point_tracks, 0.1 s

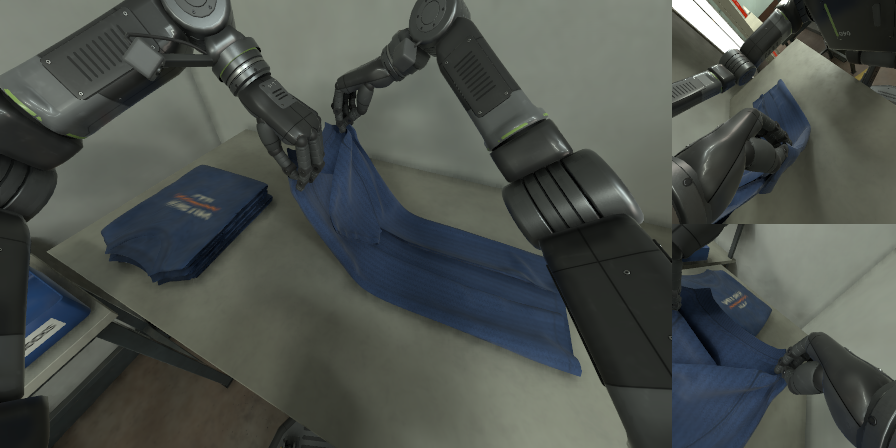R 25 -214 492, -15 61 78, -89 -42 15, 0, tips 14 57 117, 22 53 125, 2 58 126, -12 50 121, -28 52 109. L -66 -73 364, 1 67 74, -90 -31 30, 0, tips 14 -51 119, 21 -59 126, 3 -55 124, -13 -50 122, -27 -53 110. Base. Head 5 38. Camera 461, -1 -67 -74
0: (359.2, 61.8, 0.398)
1: (350.3, 127.2, 0.490)
2: (342.1, 124.0, 0.493)
3: (0.014, 0.057, 0.117)
4: (0.022, 0.053, 0.125)
5: (0.002, 0.058, 0.126)
6: (-0.012, 0.050, 0.121)
7: (-0.028, 0.052, 0.109)
10: (280.2, 98.0, 0.276)
11: (289.1, 176.6, 0.367)
12: (299.6, 179.7, 0.361)
13: (0.014, -0.051, 0.119)
14: (0.021, -0.059, 0.126)
15: (0.003, -0.055, 0.124)
16: (-0.013, -0.050, 0.122)
17: (-0.027, -0.053, 0.110)
base: (0.000, 0.000, 0.000)
head: (0.089, 0.663)

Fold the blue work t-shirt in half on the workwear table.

0: (358.6, 46.0, 0.383)
1: (347.6, 116.2, 0.476)
2: (339.3, 112.5, 0.478)
3: (0.021, 0.080, 0.101)
4: (0.020, 0.032, 0.113)
5: (0.005, 0.043, 0.118)
7: (-0.028, 0.053, 0.109)
10: (271.0, 74.7, 0.260)
11: (282.6, 162.8, 0.352)
12: (293.4, 165.8, 0.346)
13: (0.021, -0.080, 0.100)
14: (0.020, -0.032, 0.113)
15: (0.005, -0.044, 0.119)
